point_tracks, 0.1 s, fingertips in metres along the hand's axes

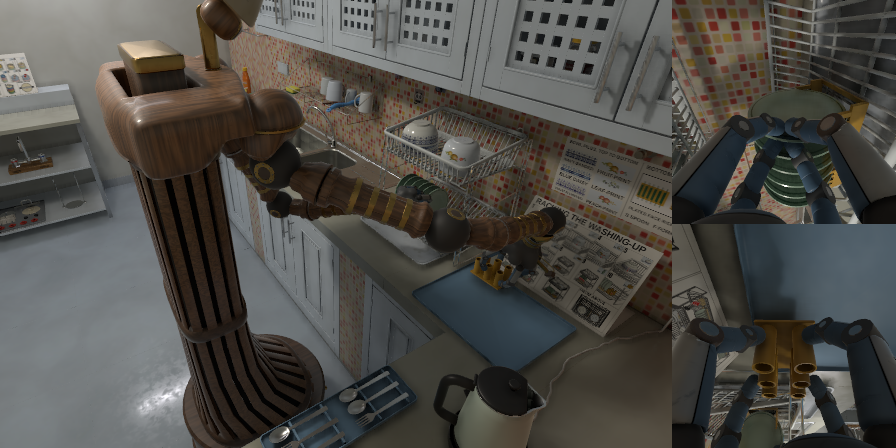R 572 165 1408, -20 62 76, -96 -29 -1, 82, tips 0 -44 178, 43 -1 178, 1 58 178, -57 -1 179. L 361 -91 1657, 74 -7 67, 23 96 -16, 10, tips 0 15 178, 13 1 178, -1 -15 178, -14 -2 179. Base. Camera 980, 0 -84 -54
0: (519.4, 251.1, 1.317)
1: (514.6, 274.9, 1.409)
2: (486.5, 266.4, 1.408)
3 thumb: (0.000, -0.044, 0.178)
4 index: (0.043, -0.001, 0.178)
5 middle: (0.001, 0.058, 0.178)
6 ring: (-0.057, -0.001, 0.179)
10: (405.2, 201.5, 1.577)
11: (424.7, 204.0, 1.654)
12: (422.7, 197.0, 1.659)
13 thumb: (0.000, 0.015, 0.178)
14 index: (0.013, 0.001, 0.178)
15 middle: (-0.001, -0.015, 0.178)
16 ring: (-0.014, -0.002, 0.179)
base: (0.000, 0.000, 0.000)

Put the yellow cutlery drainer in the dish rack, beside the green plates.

0: (515.4, 247.0, 1.300)
1: (509.5, 270.7, 1.392)
2: (485.0, 262.5, 1.395)
3 thumb: (0.000, -0.034, 0.175)
4 index: (0.028, 0.000, 0.173)
5 middle: (-0.001, 0.042, 0.174)
6 ring: (-0.039, 0.000, 0.175)
10: (405.0, 201.6, 1.575)
11: (424.6, 204.5, 1.652)
12: (422.4, 196.7, 1.658)
13 thumb: (0.000, 0.017, 0.178)
14 index: (0.016, 0.000, 0.177)
15 middle: (0.000, -0.018, 0.177)
16 ring: (-0.016, -0.001, 0.178)
